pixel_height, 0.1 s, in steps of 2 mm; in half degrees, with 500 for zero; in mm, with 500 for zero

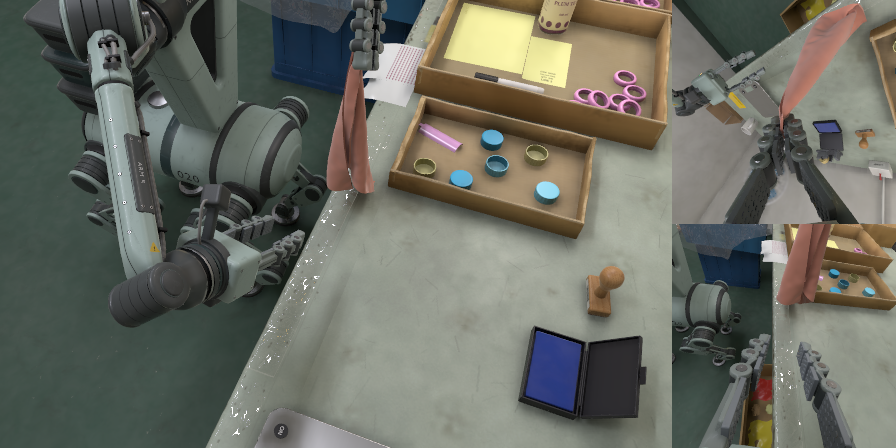R -77 624 446, 42 57 70, 86 0 -51, 37. L 39 448 593, -5 77 -64, 62 53 58, 2. Camera 1500, 0 80 60, 100 0 0

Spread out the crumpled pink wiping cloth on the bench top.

L365054526500500500498
